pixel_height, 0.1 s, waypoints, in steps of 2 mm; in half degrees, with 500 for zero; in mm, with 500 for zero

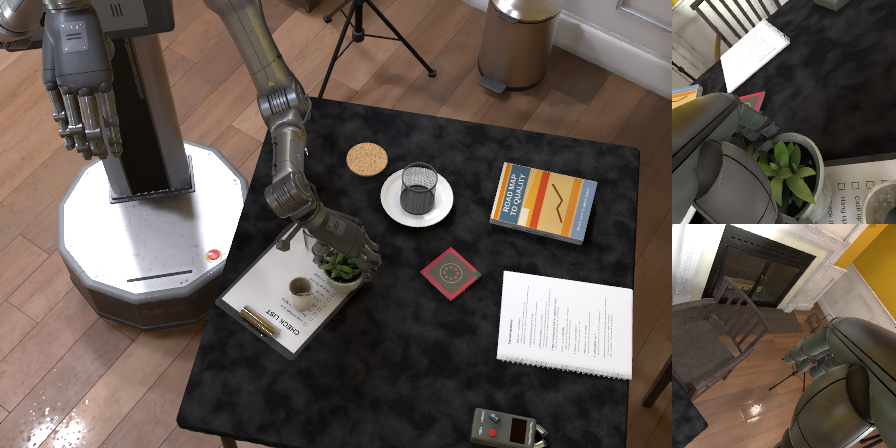R -337 1067 880, 0 100 0, 17 0 -99, 114, tips 18 -13 147, 25 124 148, 5 125 149, -15 125 145, -33 123 122. L -1 1801 1043, 0 100 0, -97 0 24, 84, tips 18 -12 148, 25 -117 150, 4 -110 149, -15 -109 145, -31 -107 130. Camera 2614, -1 84 54, 100 1 0

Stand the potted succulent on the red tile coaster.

R108110773500500500500 L341266408500501500486t501479498i500512502m500510499r500500500l499496498
